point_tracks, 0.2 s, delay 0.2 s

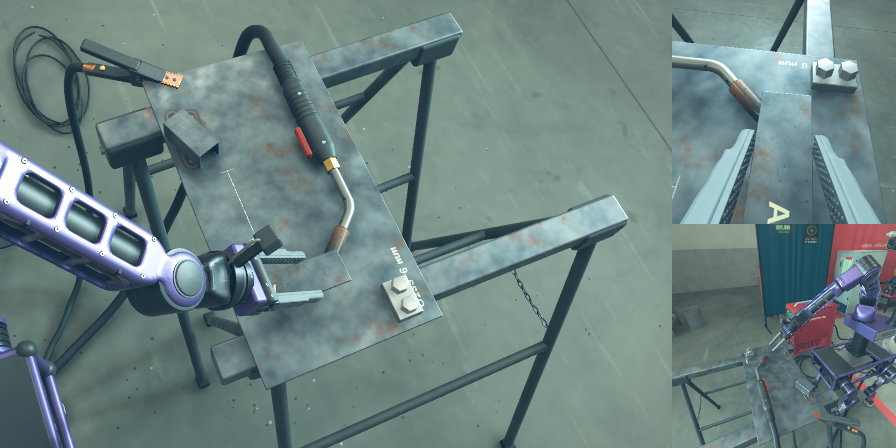R -43 72 943, 57 4 82, 42 85 -33, 49. Camera 1754, 15 -41 -90
0: (243.4, 278.4, 0.845)
1: (293.4, 254.0, 0.954)
2: (313.8, 298.4, 0.932)

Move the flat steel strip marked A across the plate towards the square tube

0: (195.6, 229.2, 0.870)
1: (251.0, 213.8, 0.978)
2: (267.2, 250.2, 0.958)
